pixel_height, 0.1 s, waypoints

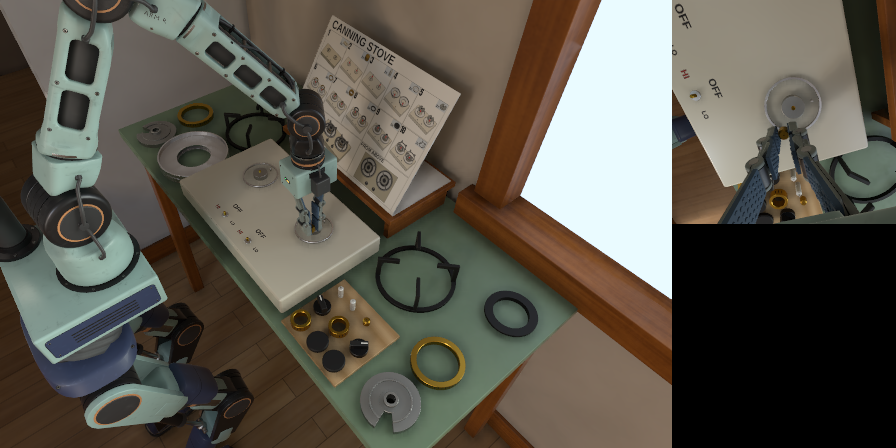R -46 781 689, 1 100 -1, 81 0 58, 14. Base. Camera 895, 1 75 66, 100 -1 0

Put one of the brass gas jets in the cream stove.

R291194123501431501486 B500500500
